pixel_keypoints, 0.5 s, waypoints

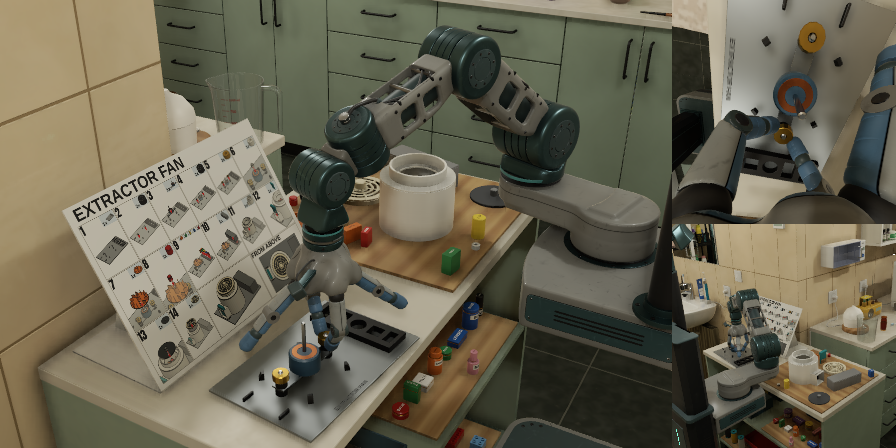R -16 166 1267, 1 88 48, -40 -43 81, 20, tips 0 -20 158, 125 0 137, 0 19 159, -129 0 133. Base. Camera 797, -1 -88 -47

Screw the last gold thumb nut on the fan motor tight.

R487560500489667504489653496t500504498i500500500m500491496r500500500 B500500500
